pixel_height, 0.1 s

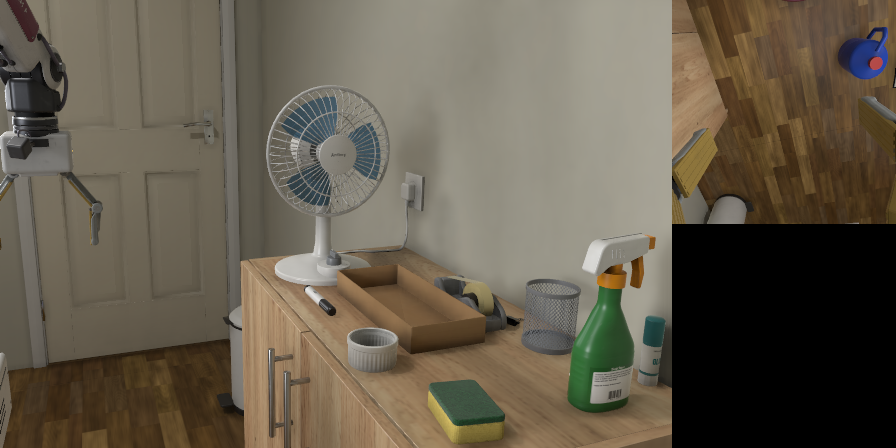R -463 262 973, -1 100 1, -93 -1 -36, 131. Camera 409, 0 22 97, 100 -1 0

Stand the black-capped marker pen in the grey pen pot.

R087242147506502501460
